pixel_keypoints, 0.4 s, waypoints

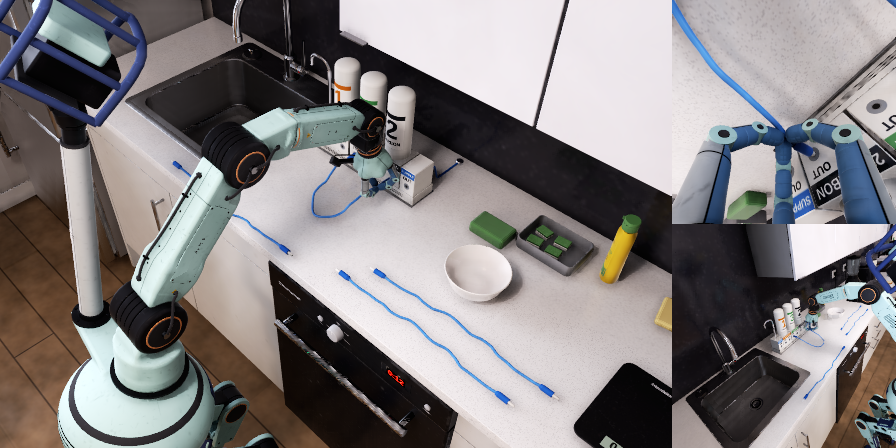R 106 -90 1671, 18 57 80, 54 -74 40, 3, tips 0 -9 133, 11 5 134, -7 3 133. Base. Camera 2080, 0 -71 -71

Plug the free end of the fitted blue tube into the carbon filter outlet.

R535398500540448501543441499t500510493i483492487m514493488 B500500500
